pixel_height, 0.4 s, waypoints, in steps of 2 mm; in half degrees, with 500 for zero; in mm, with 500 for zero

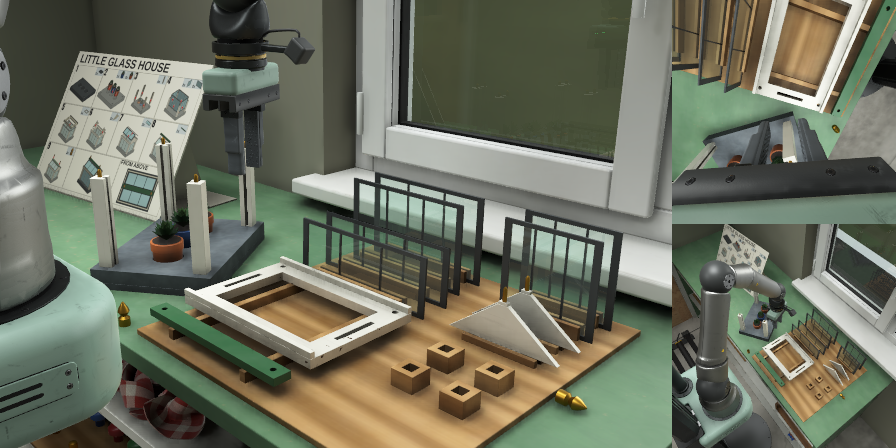R -118 234 947, 0 100 0, -41 0 -91, 33. Camera 1209, 0 32 95, 100 0 0

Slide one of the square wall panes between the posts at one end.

R346176481500516500497
